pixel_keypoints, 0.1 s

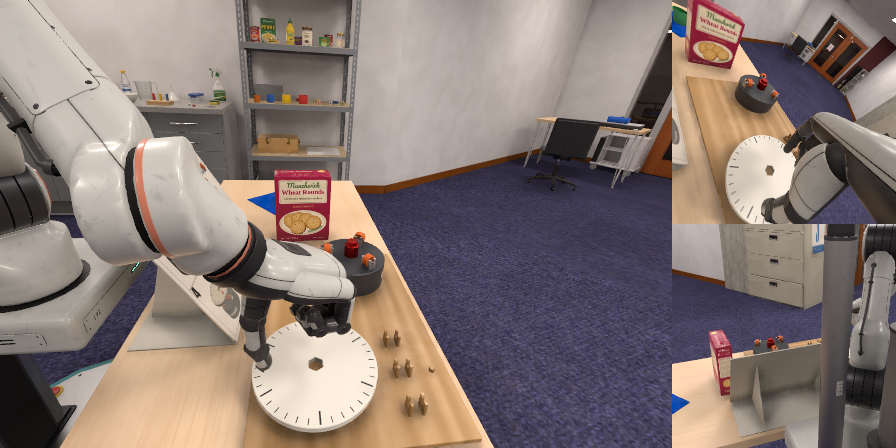R -54 161 441, -2 88 47, 75 -30 59, 60, tips 22 11 177, 22 122 178, 9 62 105, -14 57 93, -31 56 84. Base. Camera 1208, 5 -89 -45

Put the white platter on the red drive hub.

R449580496431700501476660491t500499500i500501500m500500501r500500501l500500499 B500500500
